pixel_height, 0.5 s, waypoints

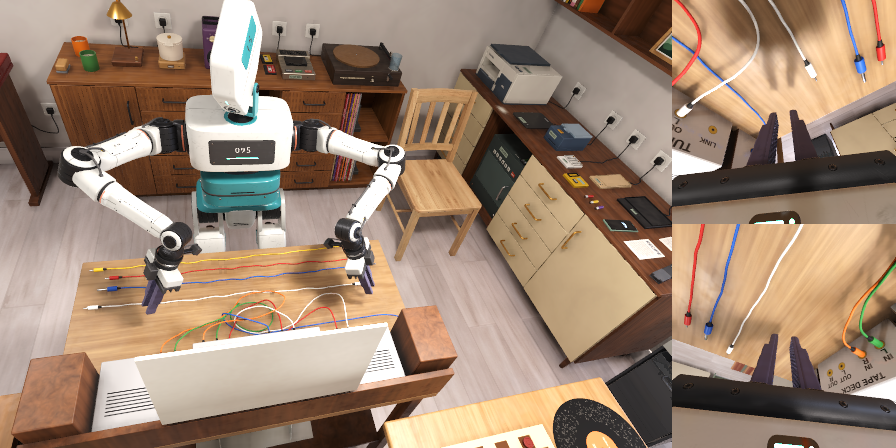R -366 1069 637, -33 91 -26, 61 -1 -79, 20. L 278 1067 771, 43 90 -8, 24 -3 97, 20. Base. Camera 1151, 11 71 69, 99 -16 0

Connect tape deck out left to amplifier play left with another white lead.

R098297071501550500500 L356276072497449502500 B500500500
